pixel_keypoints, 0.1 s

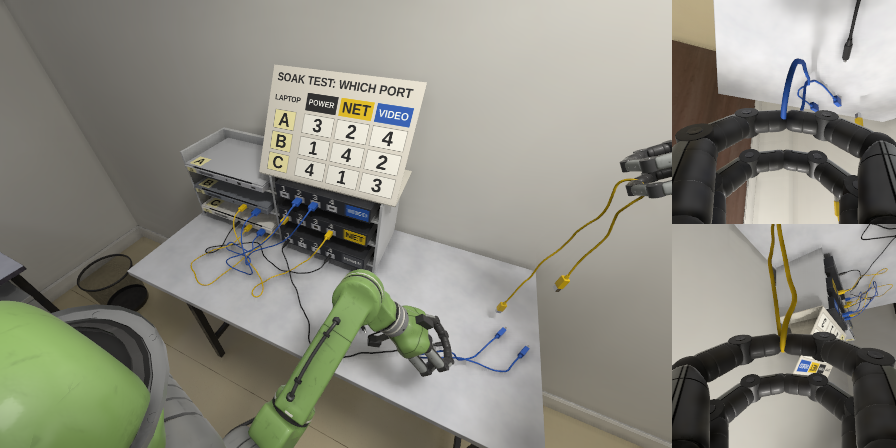R 454 -79 459, -44 7 90, -82 38 -43, 0, tips 18 -8 131, 18 7 131, -18 5 131, -18 -5 131. L 219 266 605, 71 56 41, 9 -66 75, 0, tips 19 7 130, 18 -4 130, -18 -5 131, -18 5 131. Base. Head 25 41. Camera 1540, 0 -75 -66

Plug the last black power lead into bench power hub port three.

R889391499t500514491i500479486m500481486r500520486 L567675522601702520603716520t500488492i500519487m500519487r500481486 B500500500 E499500
